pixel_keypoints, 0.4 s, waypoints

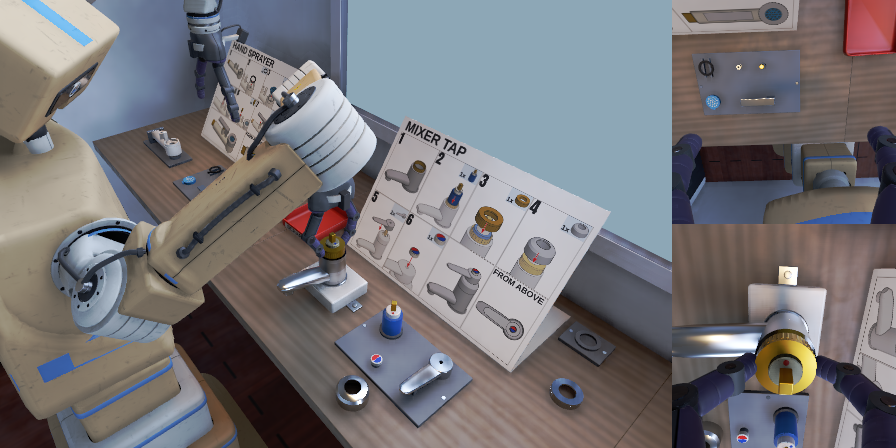R -7 38 868, 0 79 61, 77 -39 51, 39, tips 0 -27 145, 0 29 146. L -249 -252 982, -1 79 62, 64 48 -61, 126, tips 0 75 146, 0 -74 147. Base. Camera 677, 0 -79 -62

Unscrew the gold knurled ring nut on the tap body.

R495448500493540497497517502t500533484i500451474 L372231500 B500500500
